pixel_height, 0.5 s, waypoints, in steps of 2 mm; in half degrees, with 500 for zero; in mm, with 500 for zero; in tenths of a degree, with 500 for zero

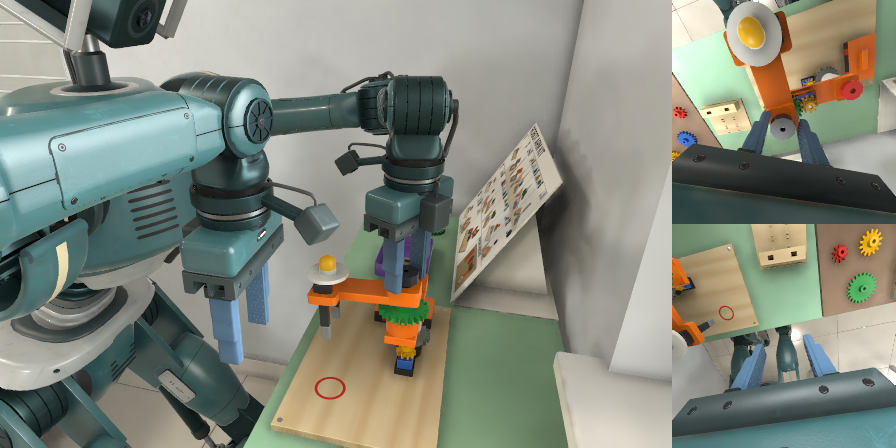R -90 293 384, -1 100 0, -26 -1 -97, 52. L 85 313 519, 0 100 0, 71 0 71, 39. Base. Camera 1253, 0 42 91, 100 0 0

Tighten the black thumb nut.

R244329480 L405273471500382500500 B500500500
